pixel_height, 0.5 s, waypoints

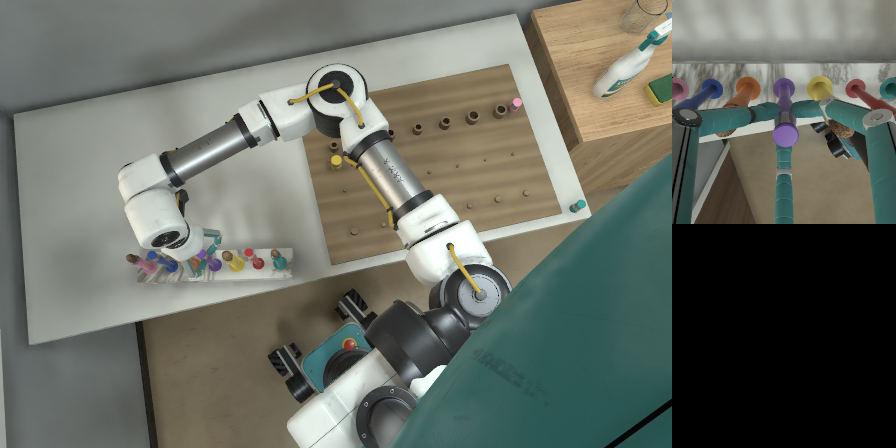R -292 1067 214, 0 100 0, 88 0 -47, 14, tips 0 -11 199, 11 7 199, -14 8 198. Base. Camera 1212, 0 97 26, 100 0 0

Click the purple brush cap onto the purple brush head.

R201253154499499500487t499510497i485492494m519490492 B500500500
